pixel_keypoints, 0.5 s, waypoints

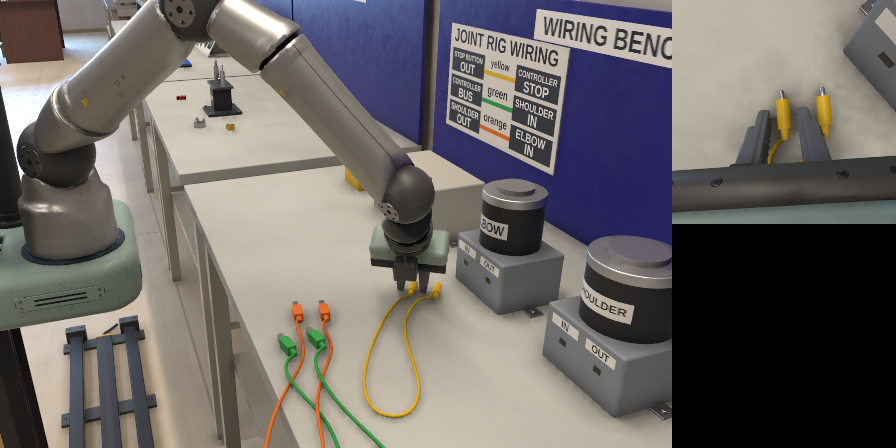R 122 94 1037, 13 60 79, 97 9 -24, 25. Base. Camera 524, -1 -92 -40

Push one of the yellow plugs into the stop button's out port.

R570516498568581495581583501
